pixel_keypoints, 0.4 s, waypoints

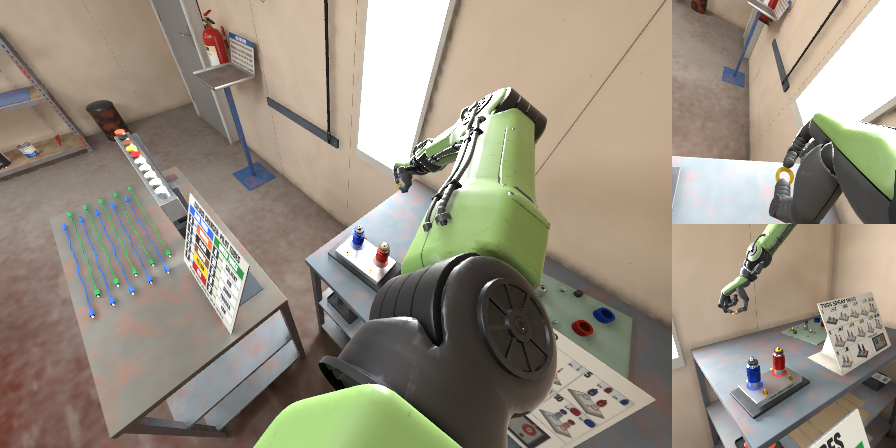R 217 -127 896, 0 65 76, -21 -74 63, 7, tips 17 31 107, 18 62 108, 6 45 65, -10 42 57. Base. Head -52 50. Camera 1691, 0 -64 -77

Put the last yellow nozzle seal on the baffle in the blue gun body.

R531427453526476449522472440t500503499i501496498m500500500r500500500
